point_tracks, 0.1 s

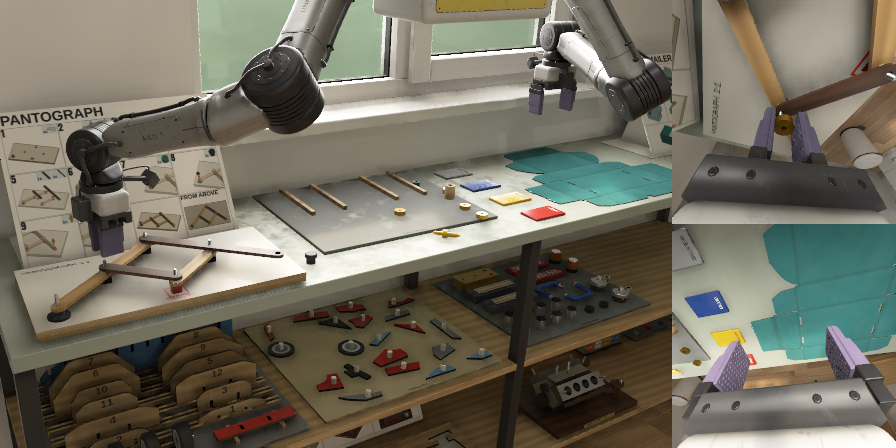R 539 -294 1833, -2 93 38, 87 -17 47, 94. L -388 35 1239, -3 92 38, 67 30 -68, 23. Base. Camera 600, 2 -93 -38
0: (556.3, 57.5, 1.788)
1: (533.1, 108.0, 1.806)
2: (566.1, 103.7, 1.860)
10: (99.5, 176.8, 1.194)
11: (112.3, 247.9, 1.225)
12: (100.7, 239.9, 1.254)
base: (0.000, 0.000, 0.000)

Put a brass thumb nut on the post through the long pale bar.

0: (556.4, 57.3, 1.788)
1: (533.2, 107.9, 1.806)
2: (566.3, 103.5, 1.860)
10: (95.8, 179.1, 1.192)
11: (105.7, 248.0, 1.231)
12: (99.9, 244.4, 1.244)
